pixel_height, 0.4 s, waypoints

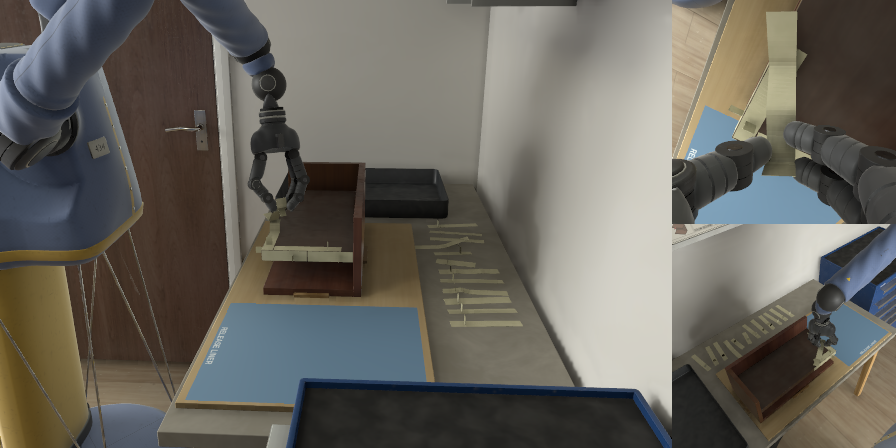R -126 439 1349, 9 97 -22, 93 0 37, 12, tips 0 -21 176, 15 9 178, -15 17 178. Base. Camera 649, 0 34 94, 100 0 0

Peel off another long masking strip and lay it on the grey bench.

R280182257500500500488t500504499i500497498m500498499 B500500500
